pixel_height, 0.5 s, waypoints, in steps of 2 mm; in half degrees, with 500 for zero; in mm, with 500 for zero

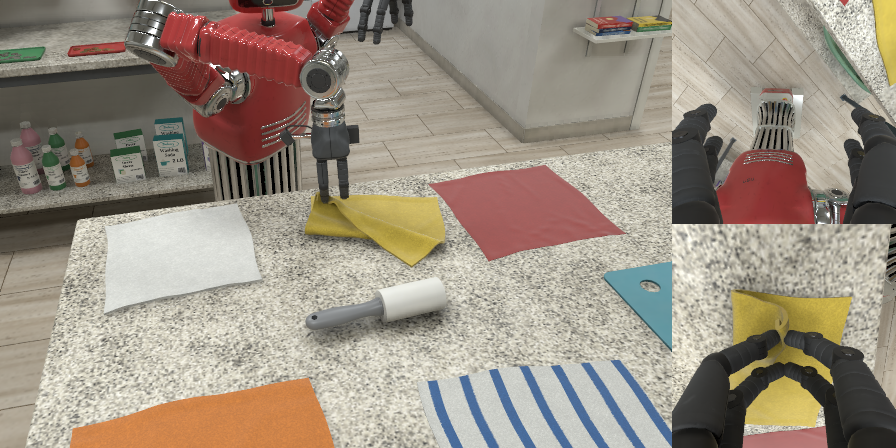R -17 609 1026, 4 100 -2, -4 2 100, 2, tips 19 -10 146, 18 7 144, -18 6 144, -18 -6 144. L 100 396 1368, 0 100 0, -54 0 -84, 126, tips 18 74 147, 18 -74 147, -18 -74 147, -18 74 147. Camera 1549, -1 55 83, 100 2 0

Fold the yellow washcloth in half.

R335197456501487505498t499513494i500485493m500487494r500513494 L385027576500500500500
